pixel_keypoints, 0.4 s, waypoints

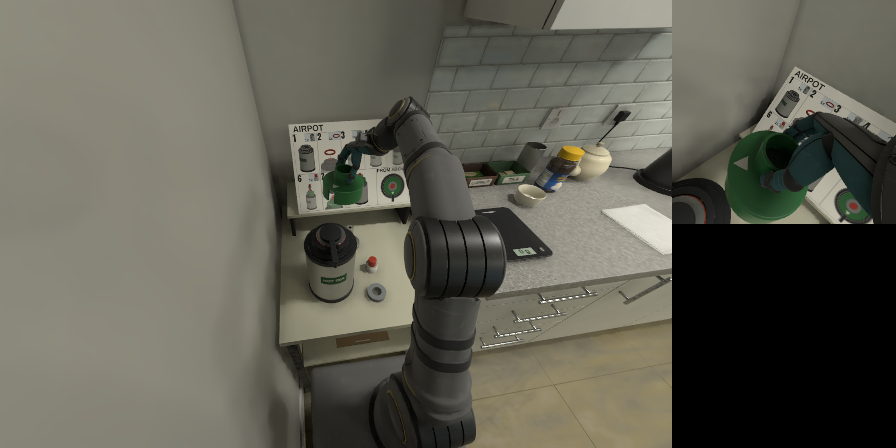R 22 -134 628, -37 75 54, -37 -66 66, 44, tips 12 9 105, 18 66 105, 3 66 105. Base. Camera 1480, 0 -71 -71

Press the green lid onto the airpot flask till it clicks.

R511380447506458444491447414t502526495i499484497m501491498 B500500500
